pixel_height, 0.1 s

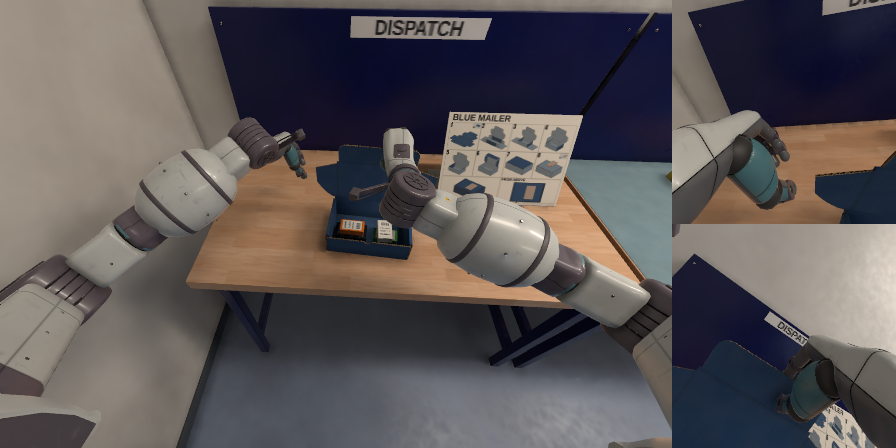R 144 428 603, 10 71 70, 10 -71 70, 5, tips 21 45 153, 30 72 155, 6 69 155. L -109 517 674, 38 91 18, 26 8 -96, 32, tips 22 -31 153, 30 -84 154, 6 -84 154. Base. Camera 695, 0 76 65, 100 0 0

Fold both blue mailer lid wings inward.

R388164248521500497495t502516495i499485496m500498498 L300166178t500500500i500500500m500500500 B500500500
